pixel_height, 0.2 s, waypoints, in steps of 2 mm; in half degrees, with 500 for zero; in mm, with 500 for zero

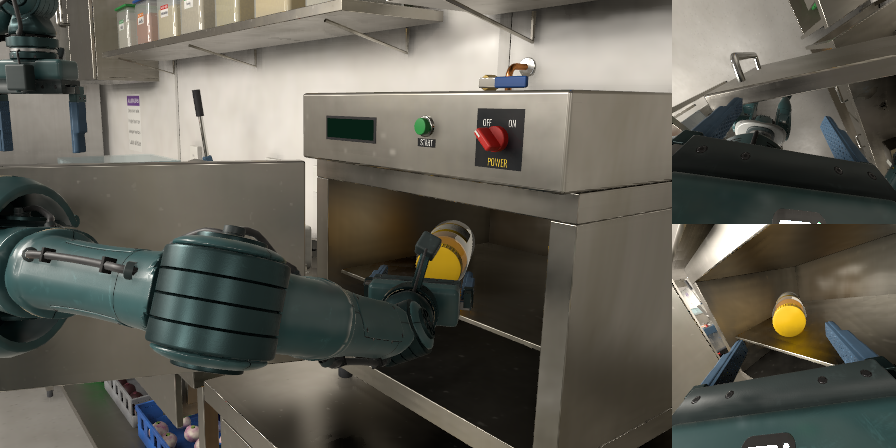R 128 242 830, 27 -2 96, 96 0 -27, 110. L -439 65 916, 0 100 0, 99 0 -17, 110. Camera 1405, 0 20 98, 100 -1 0

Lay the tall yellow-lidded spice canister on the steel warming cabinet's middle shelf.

done
